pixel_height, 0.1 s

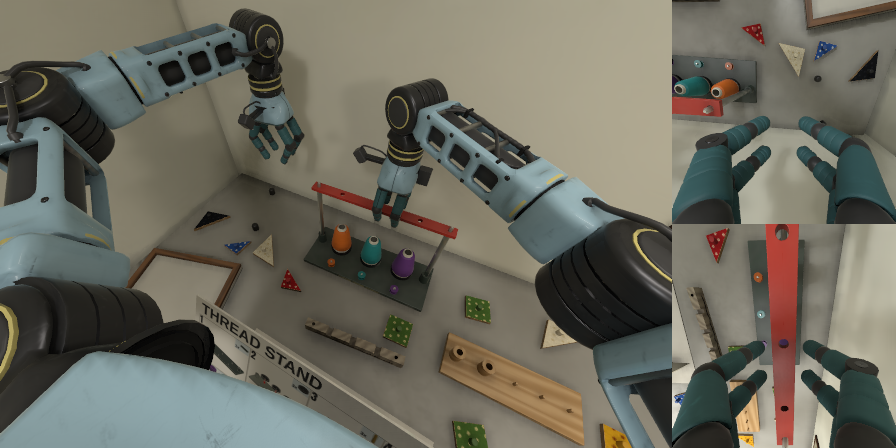R 116 407 376, -1 100 -1, 44 1 90, 39, tips 18 -27 131, 19 27 131, -19 27 131, -19 -27 131. L -130 356 509, 0 100 0, -92 0 38, 29, tips 19 23 131, 19 -22 131, -19 -22 131, -19 22 131. Base. Head 28 50. Camera 631, 0 77 64, 100 0 0

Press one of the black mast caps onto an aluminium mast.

R393202248500500500499t500500500i500500500m500500500r500500500 L275157257500500500501i500499500m500500500r500500500 B500500500 E499500
